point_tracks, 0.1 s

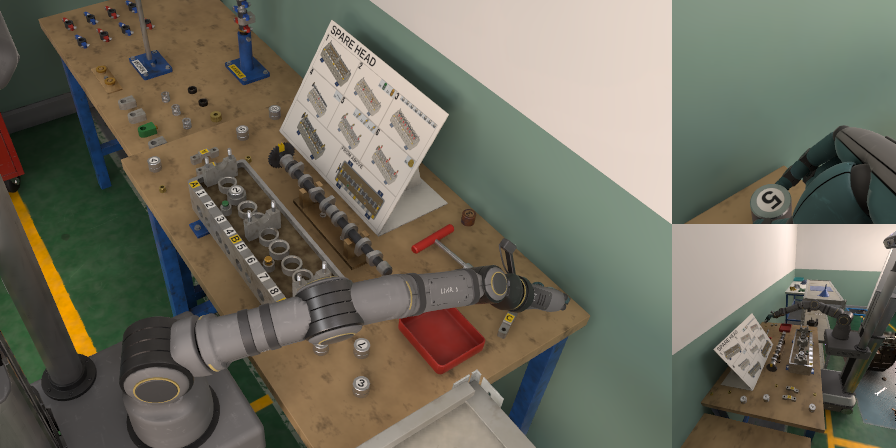R 409 136 1357, 31 4 95, 89 33 -31, 14, tips 12 21 104, 12 57 105, 6 37 53. Base. Camera 1101, 2 -70 -72
0: (547.4, 297.4, 1.243)
1: (540.2, 290.7, 1.362)
2: (557.7, 297.2, 1.352)
3: (0.012, 0.021, 0.104)
4: (0.012, 0.057, 0.105)
5: (0.006, 0.037, 0.053)
base: (0.000, 0.000, 0.000)

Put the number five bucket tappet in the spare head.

0: (515.0, 287.1, 1.239)
1: (514.0, 282.6, 1.356)
2: (524.4, 286.5, 1.350)
3: (0.014, 0.036, 0.100)
4: (0.015, 0.041, 0.100)
